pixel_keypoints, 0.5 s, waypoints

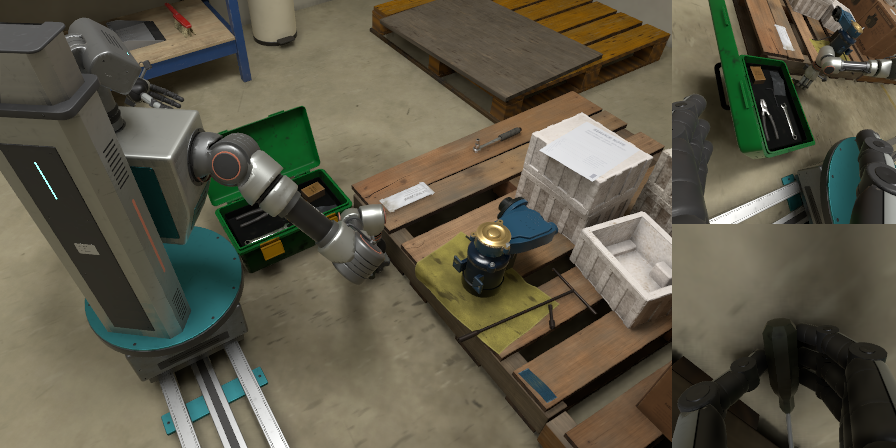R 120 149 1750, 4 73 68, -99 -7 13, 21, tips 0 -21 145, 23 17 147, 0 18 147, -23 18 147. L -514 -363 1636, 87 44 24, 8 35 -93, 126, tips 0 76 145, 23 -74 147, 0 -74 147, -23 -74 147. Base. Camera 1399, -4 -69 -72

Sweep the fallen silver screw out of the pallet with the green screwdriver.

R533529498538567499529567496t500522491i500487495m500488496r500488496 L299297500331331500341321500 B500500500
